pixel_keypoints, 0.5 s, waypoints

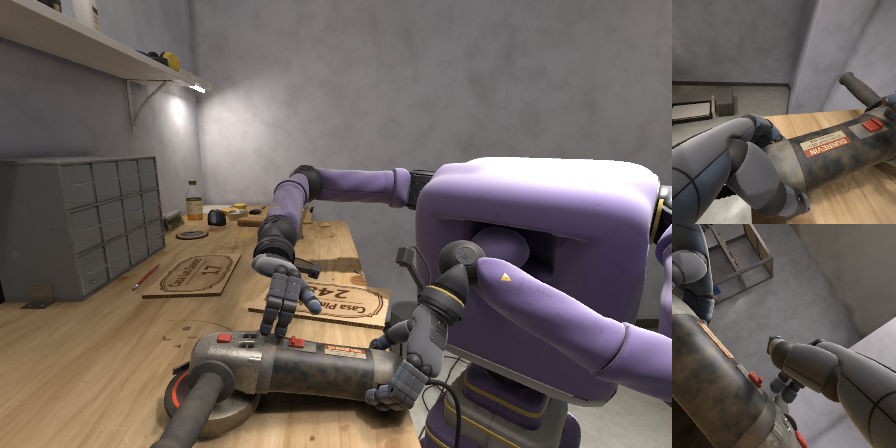R -81 134 428, -14 86 -50, 32 -44 -84, 0, tips 61 67 70, 26 43 104, 7 43 104. L 55 205 455, -72 62 29, -4 -47 88, 56, tips 17 -6 106, 26 -77 107, 7 -77 107. Camera 339, 1 -97 -23

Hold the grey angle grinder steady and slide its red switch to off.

R453542507433667508436664509t500500500i500500500m500500500 L610652499536694486542751515t502469495i500523496m500513499
